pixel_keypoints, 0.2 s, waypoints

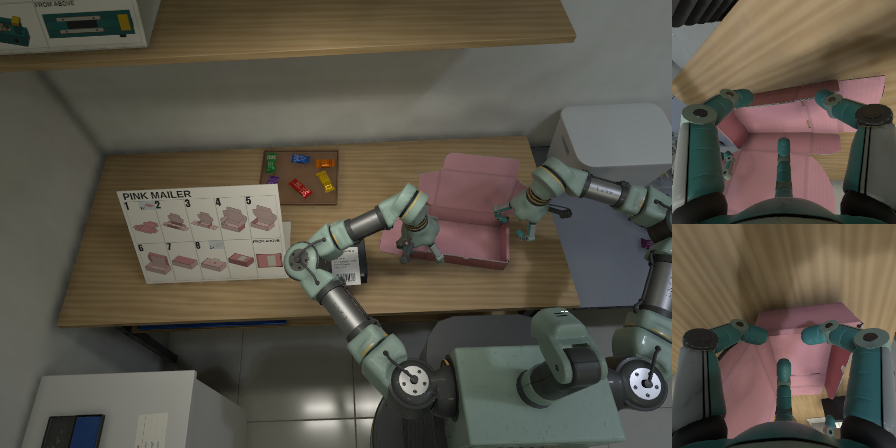R 498 2 1238, -4 47 88, -74 58 -34, 41, tips 0 -28 133, 25 15 132, -25 14 133. L 247 63 1195, 35 46 81, -94 20 29, 78, tips 0 47 146, 41 -23 147, -41 -24 147. Base. Camera 1192, -4 -50 -86

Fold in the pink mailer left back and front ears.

R686469496674486499667509501t500501500i500500500m499501500 L581503500573538499606529501t500500500i500500500m500500500 B500500500
